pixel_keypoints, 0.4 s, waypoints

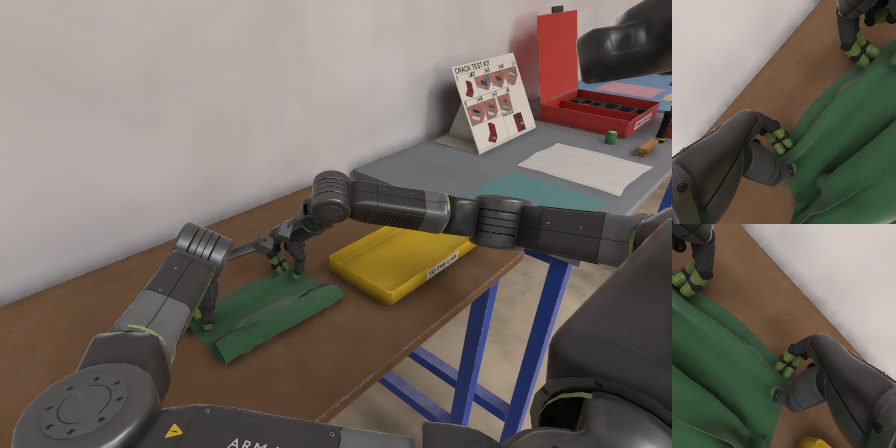R -97 95 917, 1 86 52, -79 -31 53, 21, tips 15 27 124, 24 65 126, 6 61 126, -10 40 66, -21 39 59. L -233 165 795, -2 88 48, 54 41 -74, 20, tips 13 -28 125, 24 -63 125, 6 -62 125, -10 -40 66, -21 -39 60. Base. Camera 1353, 0 -87 -50

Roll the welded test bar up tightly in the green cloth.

R449497499458576503449569495t500506500i500489500m500492500r500500499l500500500 L362557499372647507368636490t502489499i500508500m500508500r500500499l500500500 B500500500
